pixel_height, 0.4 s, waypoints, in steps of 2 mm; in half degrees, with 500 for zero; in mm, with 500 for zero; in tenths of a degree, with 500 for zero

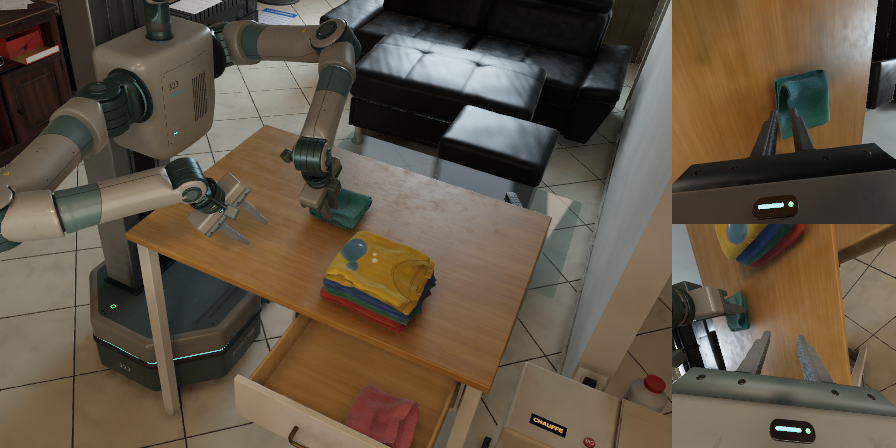R -125 873 1071, 44 78 44, -61 62 -49, 50. L 54 921 1223, 21 88 43, 39 -47 79, 22. Base. Camera 1728, 5 62 78, 100 -7 0

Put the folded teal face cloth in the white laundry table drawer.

R252228428500500500500 L334192428475500512504 B500500500
